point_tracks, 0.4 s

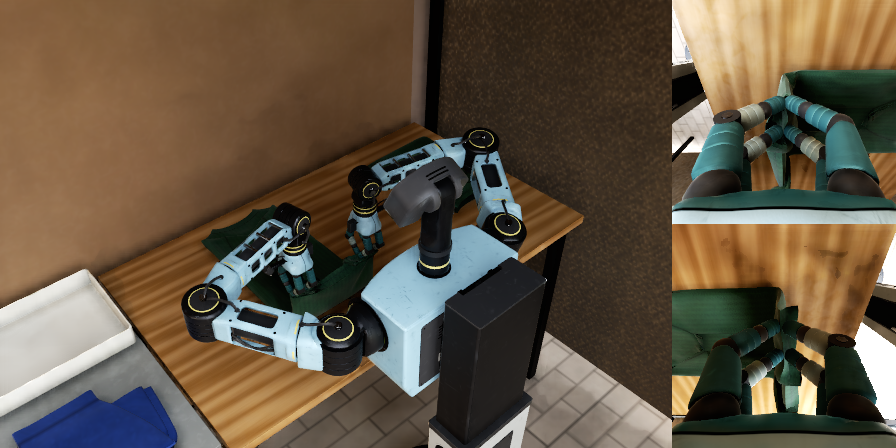R 75 68 1803, 2 76 65, 63 49 -60, 1, tips 19 -10 129, 19 6 127, -19 8 128, -19 -8 128. L -94 159 1703, 3 76 65, -62 -50 61, 0, tips 19 8 128, 19 -6 127, -19 -8 128, -19 7 128. Base. Camera 1364, -4 -77 -64
0: (363.8, 213.7, 1.725)
1: (361.0, 246.7, 1.809)
2: (366.1, 250.7, 1.797)
3: (0.019, -0.010, 0.129)
4: (0.019, 0.006, 0.127)
5: (-0.019, 0.008, 0.128)
6: (-0.019, -0.008, 0.128)
10: (293.7, 251.5, 1.625)
11: (294.7, 284.5, 1.709)
12: (299.4, 289.0, 1.697)
13: (0.019, 0.008, 0.128)
14: (0.019, -0.006, 0.127)
15: (-0.019, -0.008, 0.128)
16: (-0.019, 0.007, 0.128)
base: (0.000, 0.000, 0.000)

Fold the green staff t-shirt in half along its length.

0: (354.7, 196.2, 1.723)
1: (352.1, 229.6, 1.809)
2: (357.1, 233.6, 1.797)
3: (0.019, 0.013, 0.116)
4: (0.019, -0.024, 0.105)
5: (-0.019, -0.025, 0.105)
6: (-0.019, 0.024, 0.105)
10: (284.1, 233.3, 1.624)
11: (285.0, 266.8, 1.709)
12: (289.7, 271.3, 1.697)
13: (0.019, -0.013, 0.116)
14: (0.019, 0.024, 0.105)
15: (-0.019, 0.024, 0.106)
16: (-0.019, -0.024, 0.105)
